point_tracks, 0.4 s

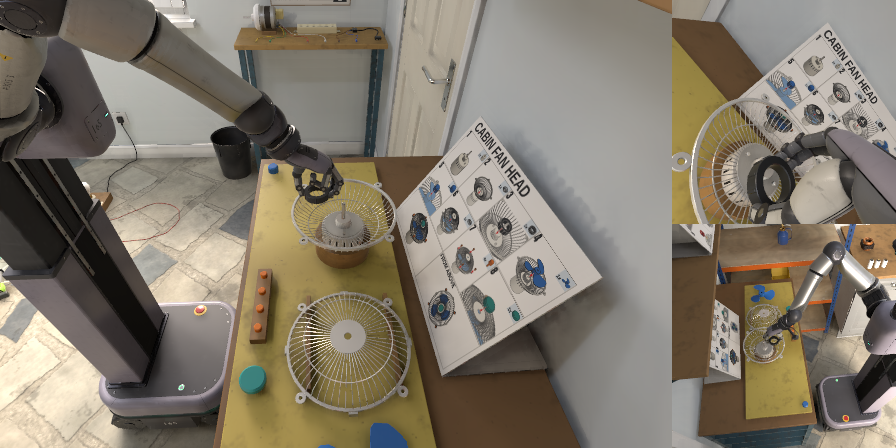R -38 -65 725, 0 72 69, 100 -3 4, 43, tips 13 12 105, 21 67 105, 5 68 105, -8 36 47. Base. Camera 630, 1 -72 -69
0: (313.3, 136.1, 0.642)
1: (299.5, 190.3, 0.724)
2: (331.5, 189.5, 0.727)
3: (0.013, 0.012, 0.105)
4: (0.021, 0.067, 0.105)
5: (0.005, 0.068, 0.105)
6: (-0.008, 0.036, 0.047)
base: (0.000, 0.000, 0.000)

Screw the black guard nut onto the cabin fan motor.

0: (316.8, 137.9, 0.643)
1: (306.0, 191.6, 0.725)
2: (330.4, 191.2, 0.727)
3: (0.014, 0.027, 0.103)
4: (0.020, 0.059, 0.104)
5: (0.005, 0.061, 0.104)
base: (0.054, -0.011, -0.001)
